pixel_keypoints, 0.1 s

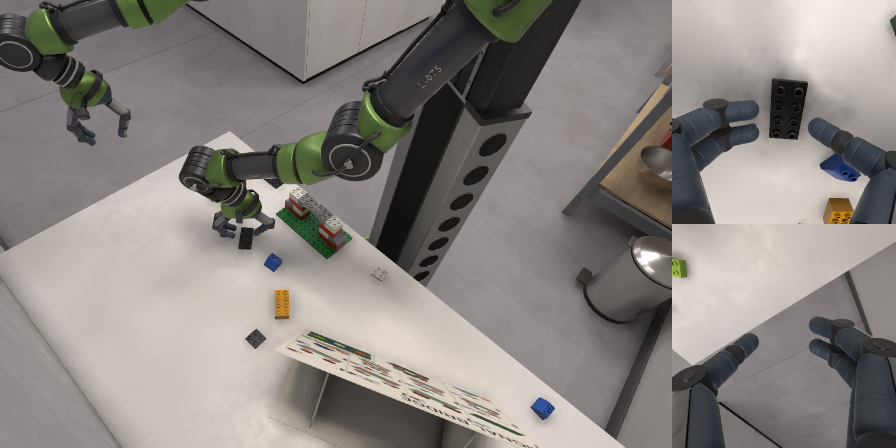R -519 -203 917, -10 59 80, -93 22 -28, 46, tips 0 -33 146, 12 31 146, -12 31 146. L -228 26 1017, -11 59 80, 99 5 10, 40, tips 0 29 129, 12 -28 130, -12 -28 131. Base. Camera 1629, 11 -60 -80

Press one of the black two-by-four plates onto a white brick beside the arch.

Rt500500499i500500500m500500500 L405472505418517504400516506t500493500i500507500m500507500 B500500500
